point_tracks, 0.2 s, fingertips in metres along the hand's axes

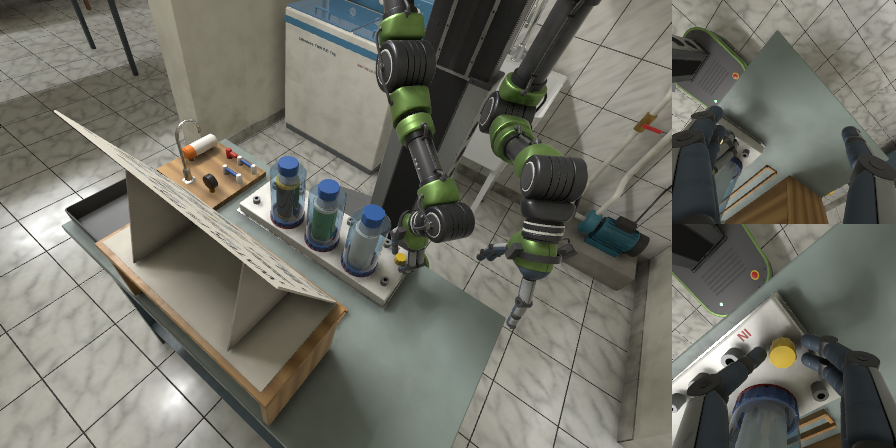R 168 89 862, -11 64 76, 38 73 -57, 37, tips 0 -28 146, 12 27 147, -12 26 146. L 326 123 665, -12 64 76, 4 77 -64, 126, tips 0 75 145, 12 -73 147, -12 -73 147. Base. Camera 750, 12 -64 -76
0: (413.3, 228.1, 0.771)
1: (394.5, 248.8, 0.879)
2: (405.3, 266.4, 0.846)
3 thumb: (0.000, -0.028, 0.146)
4 index: (0.012, 0.027, 0.147)
5 middle: (-0.012, 0.026, 0.146)
10: (532.6, 250.0, 0.574)
11: (512.1, 319.6, 0.618)
12: (486.2, 254.5, 0.712)
13 thumb: (0.000, 0.075, 0.145)
14 index: (0.012, -0.073, 0.147)
15 middle: (-0.012, -0.073, 0.147)
base: (0.000, 0.000, 0.000)

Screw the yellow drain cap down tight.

0: (413.2, 227.9, 0.771)
1: (391.2, 250.2, 0.874)
2: (408.3, 264.2, 0.851)
10: (532.4, 249.7, 0.574)
11: (511.9, 319.4, 0.618)
12: (486.1, 254.3, 0.712)
13 thumb: (0.000, 0.074, 0.145)
